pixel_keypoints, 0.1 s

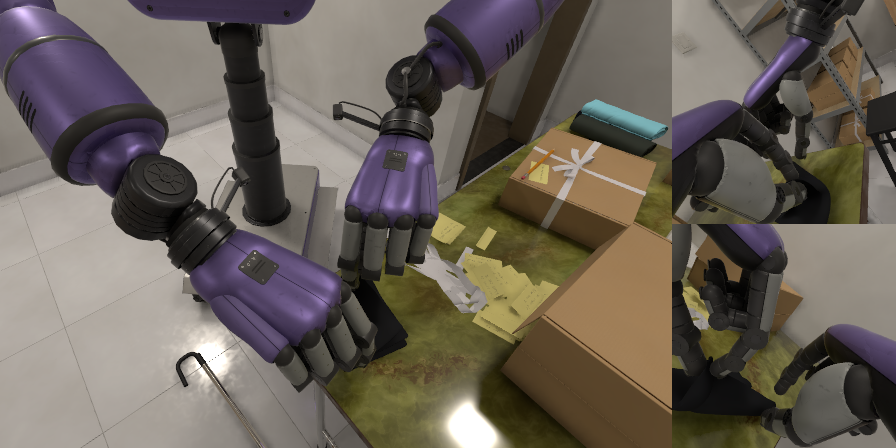R -7 197 572, 29 77 58, 82 11 -56, 8, tips 37 67 219, 37 125 220, 10 76 130, -17 70 116, -38 68 105. L 44 90 642, -10 90 43, 25 -39 89, 0, tips 38 -70 217, 38 -99 215, 11 -76 130, -17 -70 115, -38 -68 104. Camera 1355, 1 -71 -71

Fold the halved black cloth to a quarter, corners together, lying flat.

R469614500488685498501692502t500500500i500500500m500500500r500500500l500500500 L534481500t501489497i499510496m501500501r500500500l500500500
